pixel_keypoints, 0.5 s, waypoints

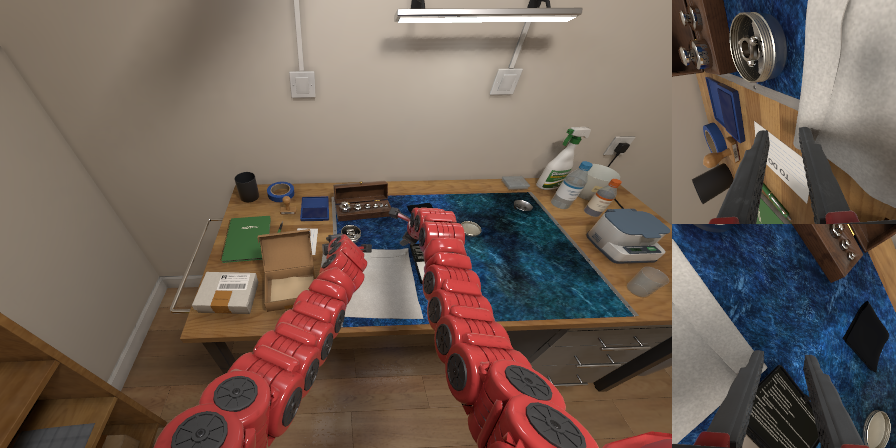R 236 43 963, 2 22 98, 61 -78 16, 40. L -20 69 972, -20 -2 98, 10 99 4, 30. Camera 1507, 0 -73 -69

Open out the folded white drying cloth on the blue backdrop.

R579506499565528499575507499 L499525486495530489493508488
